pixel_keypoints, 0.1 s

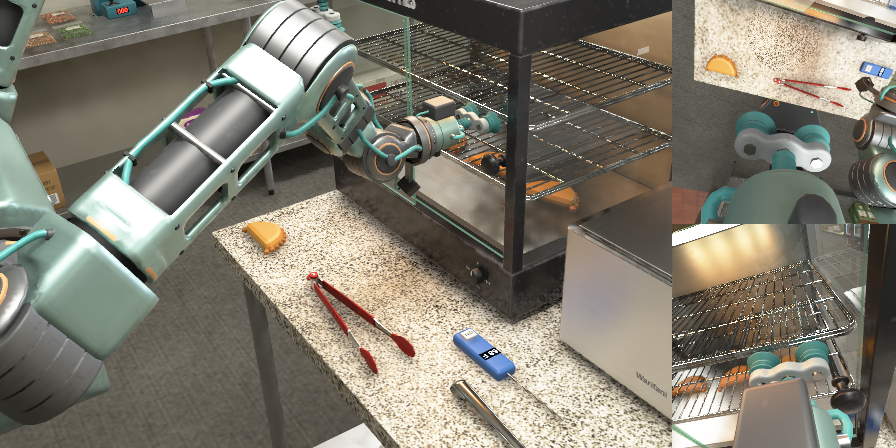R 216 -157 1119, 86 -32 40, 50 40 -77, 0. L -15 -295 1142, 9 86 51, 49 41 -77, 40. Camera 1652, -9 -86 -51

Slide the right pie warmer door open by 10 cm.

R580374501642338501651344501 L482110501500213501481200501
